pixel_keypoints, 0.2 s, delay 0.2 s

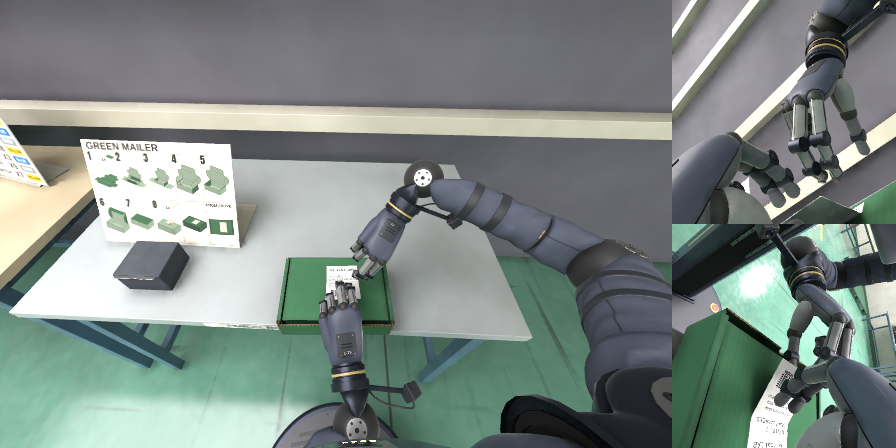R 68 86 584, -36 47 80, -41 70 -59, 74, tips 15 -8 124, 24 80 125, 6 82 125, -10 40 66, -21 39 59. L 16 151 541, -12 -36 92, 6 93 37, 17, tips 15 -30 124, 24 -62 125, 6 -63 125, -10 -40 66, -22 -39 59. Base. Head -10 48. Camera 626, 0 -67 -74

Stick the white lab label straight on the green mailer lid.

R520513532516536519501578527t500500500i500492500m500492500r500500500l500500500 L517669499507612497506595502t500500500i500500499m500501500r500500500l500500500 B500500500 E500500
